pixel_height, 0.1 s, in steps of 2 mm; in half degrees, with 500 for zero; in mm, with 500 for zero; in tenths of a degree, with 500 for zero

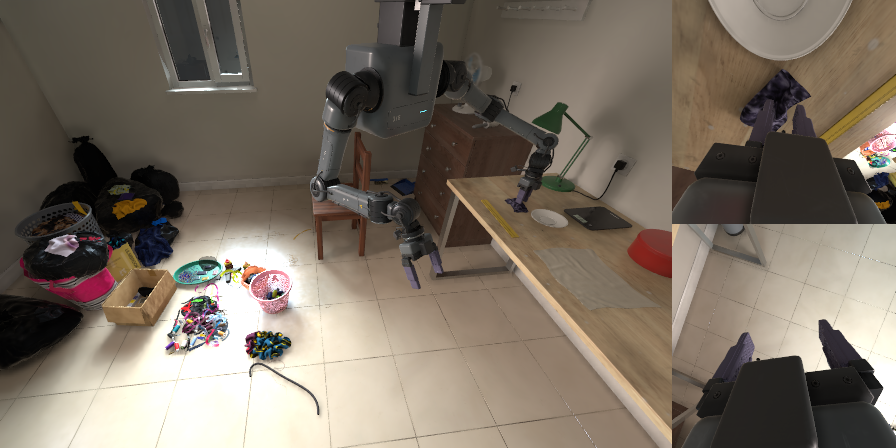R 271 644 596, 34 82 -46, -80 0 -59, 94. L 909 754 1201, 0 100 0, -90 0 -44, 30. Base. Camera 1607, 0 60 80, 100 0 0

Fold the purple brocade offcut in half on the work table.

R426276482 L519200422500490500500 B500500500
